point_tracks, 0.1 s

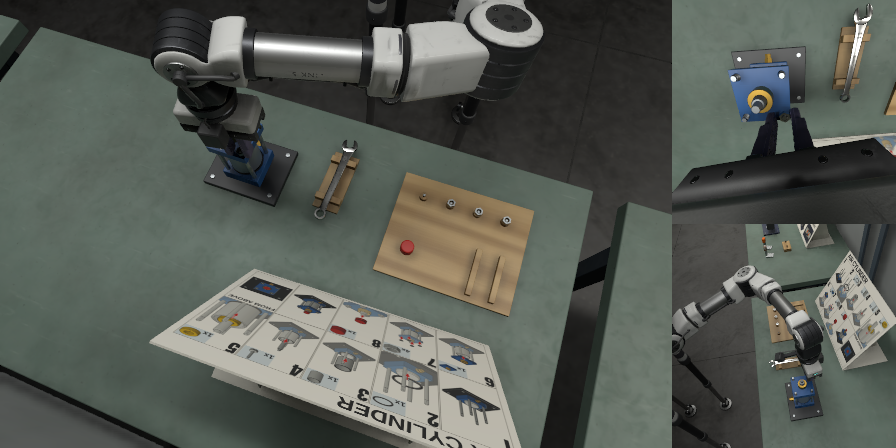R -157 -123 690, 5 33 94, 98 17 -11, 20. Base. Camera 747, -5 -33 -94
0: (214.0, 102.9, 0.577)
1: (225.9, 145.2, 0.692)
2: (249.5, 148.8, 0.688)
base: (0.000, 0.000, 0.000)

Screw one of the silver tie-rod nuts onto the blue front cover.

0: (214.1, 102.8, 0.577)
1: (225.8, 150.5, 0.689)
2: (249.8, 143.4, 0.691)
